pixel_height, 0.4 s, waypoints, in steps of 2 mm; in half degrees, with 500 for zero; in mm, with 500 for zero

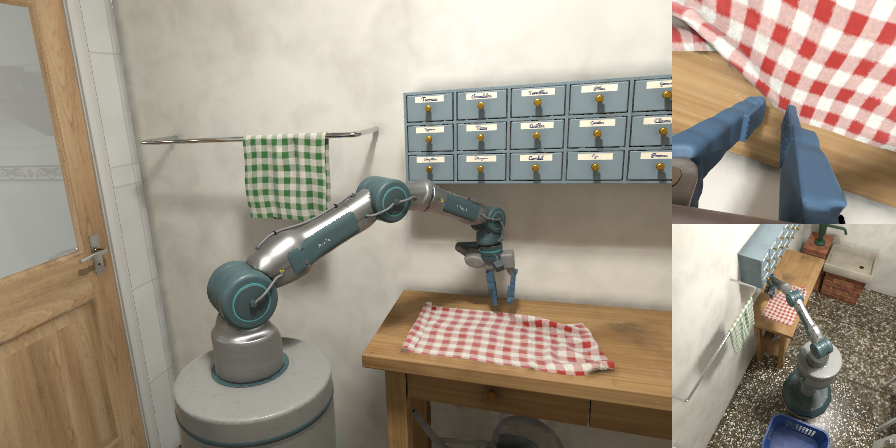R 436 612 1360, 12 99 -4, -93 12 35, 24. Camera 1509, -2 25 97, 100 7 0

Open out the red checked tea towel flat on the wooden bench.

R489293467506492493506
